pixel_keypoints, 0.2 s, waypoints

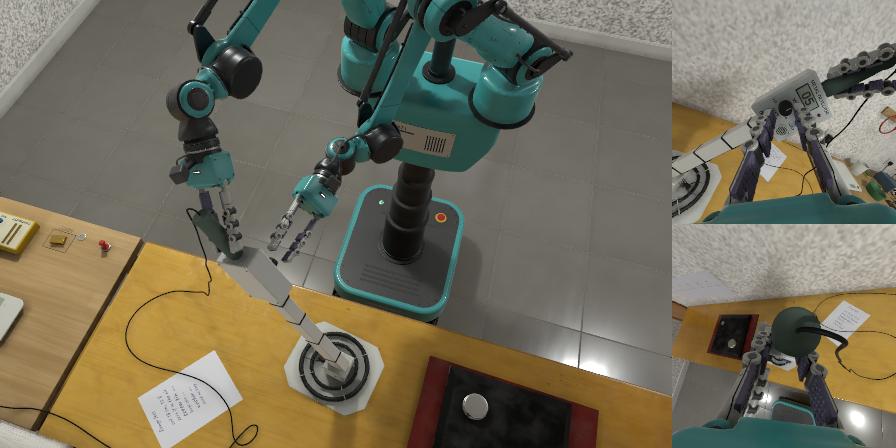R -202 32 963, 19 95 24, -82 2 57, 30. L -106 48 1050, -46 77 -44, -66 -63 -41, 29. Camera 2173, 0 -51 -86

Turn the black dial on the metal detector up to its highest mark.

R374430500398524502382524498 L475467500438522499455545499
